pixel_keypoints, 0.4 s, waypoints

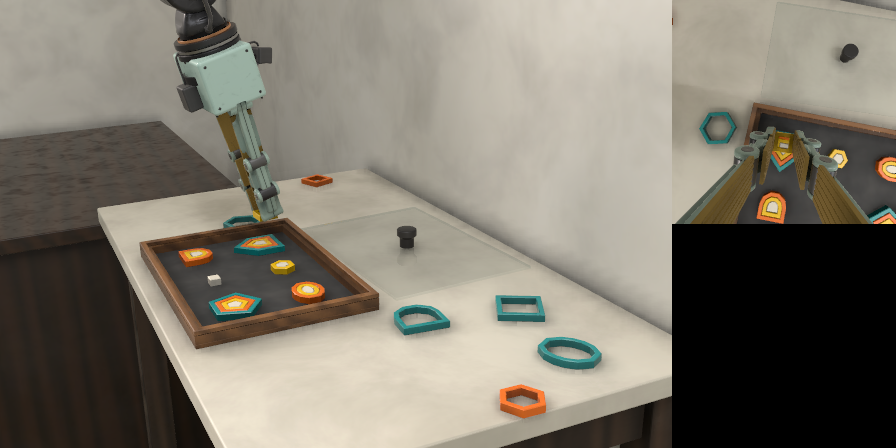R -109 -37 1269, 27 86 43, 45 29 -85, 28. Camera 459, -3 -94 -33

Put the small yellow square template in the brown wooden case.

R359389418384501417392512421
